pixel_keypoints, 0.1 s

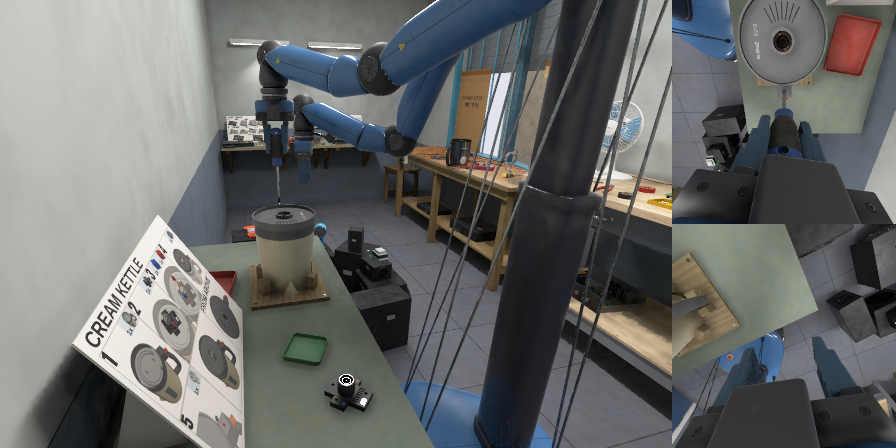R -102 -154 1174, 0 94 34, 3 -34 94, 65. L -158 -201 948, -1 94 34, -100 1 -6, 33. Base. Camera 507, 1 -94 -35

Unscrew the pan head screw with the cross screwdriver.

R467374500 L438316498436387500444387498 B500500500
